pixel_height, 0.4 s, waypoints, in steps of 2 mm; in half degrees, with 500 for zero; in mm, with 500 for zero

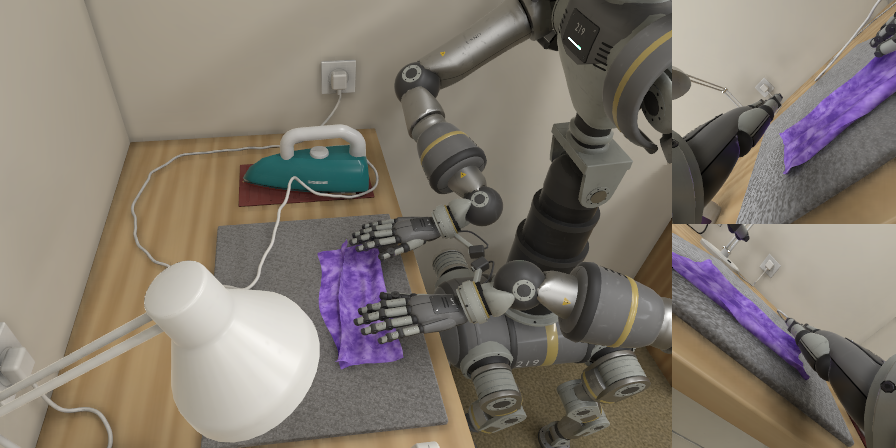R 111 725 664, -43 90 -5, -89 -44 -11, 25, tips 47 87 63, 22 121 81, 4 129 85, -14 121 82, -33 103 72. L 110 689 475, -45 89 -6, 89 45 10, 25, tips 47 -87 62, 23 -120 81, 4 -129 85, -15 -122 82, -34 -103 71. Camera 1633, 1 69 73, 100 -1 0

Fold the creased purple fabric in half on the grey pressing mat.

R390267447500501496500t500501500i500500500m500500500r500500500l500501499 L396334467501500496499t500499500i500500500m500500500r500500500l500500500
